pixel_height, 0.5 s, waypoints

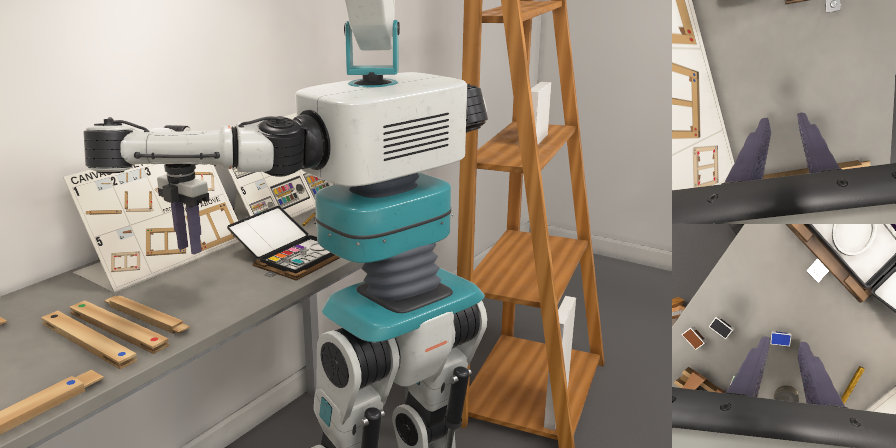R 9 700 1911, 0 100 0, -99 0 11, 40. L -370 637 1568, 0 100 0, 76 0 -65, 38. Base. Camera 745, -1 35 93, 100 4 0

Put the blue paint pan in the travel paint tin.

R349222022501497500504 B500500500
